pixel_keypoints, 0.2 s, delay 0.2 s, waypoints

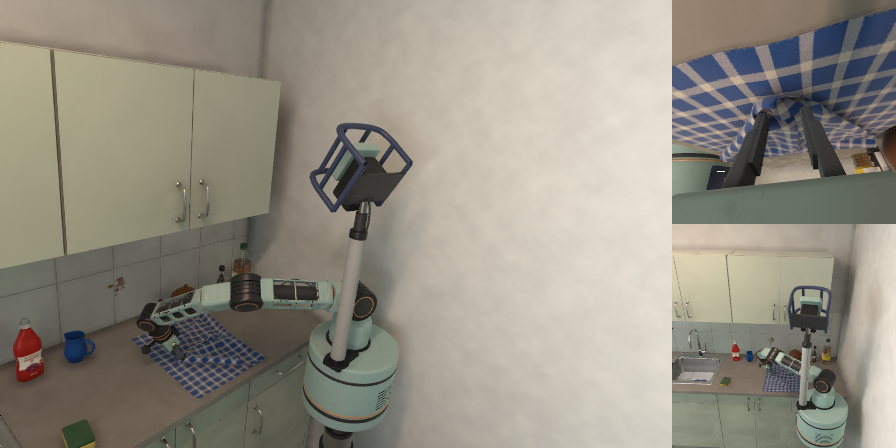R -601 499 1580, 17 76 63, -76 -30 57, 34. Camera 1982, 14 -94 -31

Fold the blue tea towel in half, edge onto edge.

R328643484
